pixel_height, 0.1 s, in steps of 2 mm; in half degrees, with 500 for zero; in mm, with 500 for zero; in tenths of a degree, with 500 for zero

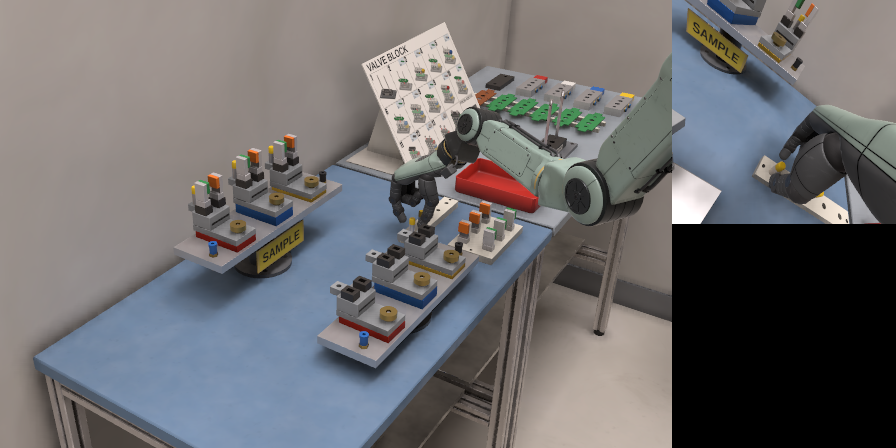R 164 852 1508, 0 100 0, -83 0 56, 13, tips 20 34 148, 21 79 150, 8 52 90, -13 49 80. Base. Camera 1763, 0 50 87, 100 0 0

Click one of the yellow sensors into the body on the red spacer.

R412217455500500500495t500504500i500497500m500500499r500500499 B500500500
